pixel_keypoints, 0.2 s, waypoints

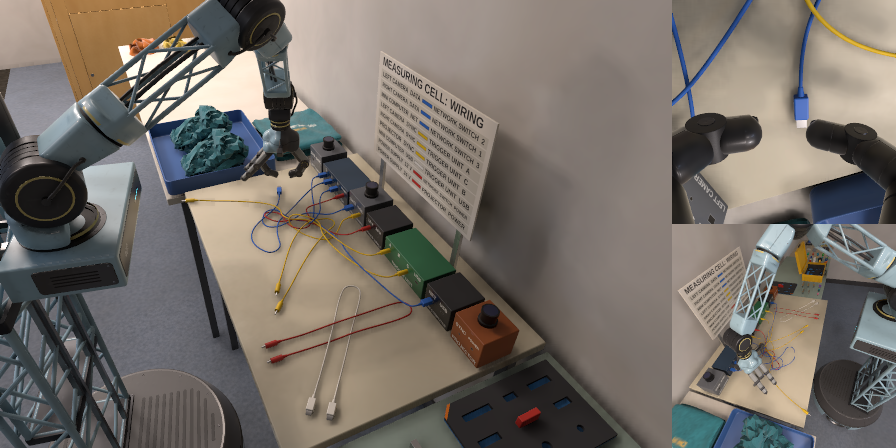R -171 -157 1546, -1 79 61, -100 -2 0, 32, tips 0 -28 157, 30 123 159, 0 27 160, -30 122 159. Base. Camera 909, 1 -79 -62

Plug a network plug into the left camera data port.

R440390511452437513433439509t500499500i500502498m500500500r500504496 B500500500
